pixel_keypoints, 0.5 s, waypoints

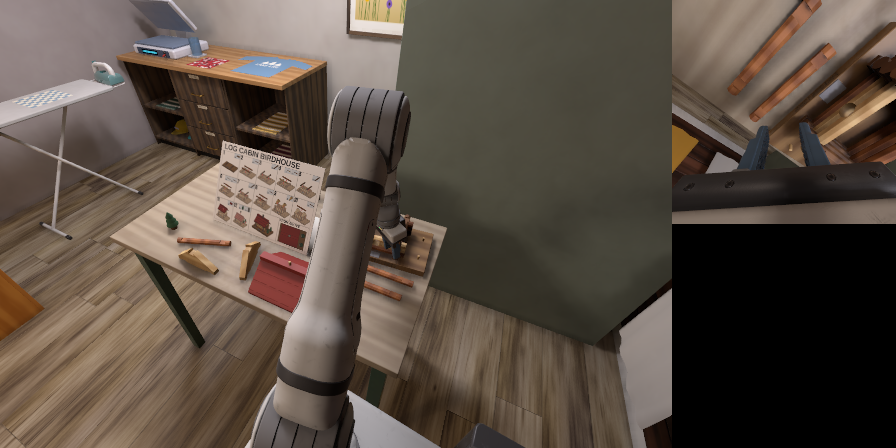R 166 76 918, 21 70 69, -42 -57 71, 36. Base. Head -59 42. Camera 793, 0 -74 -67

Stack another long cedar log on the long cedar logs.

R547523487545579483545557486 B500500500
